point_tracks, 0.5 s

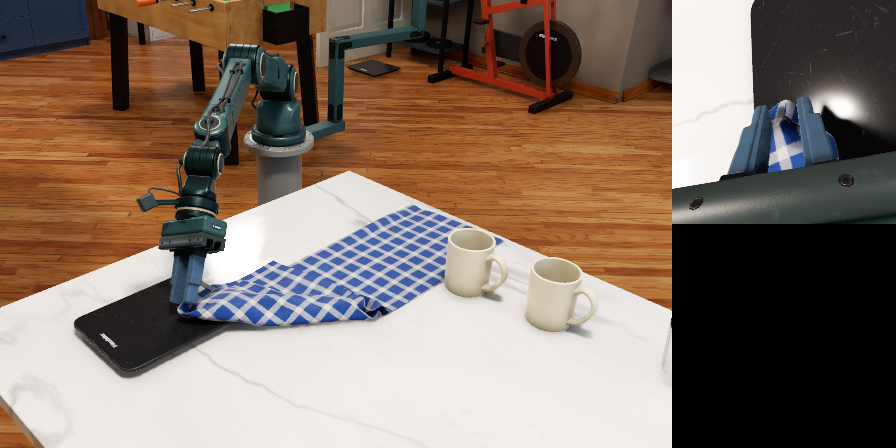R -237 112 1142, -10 97 -23, -75 8 65, 23. Camera 1613, 2 -88 -48
0: (193.9, 220.6, 1.170)
1: (191.5, 294.9, 1.128)
2: (174.3, 295.3, 1.157)

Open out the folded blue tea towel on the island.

0: (193.9, 214.1, 1.166)
1: (194.9, 288.4, 1.119)
2: (171.2, 289.2, 1.158)
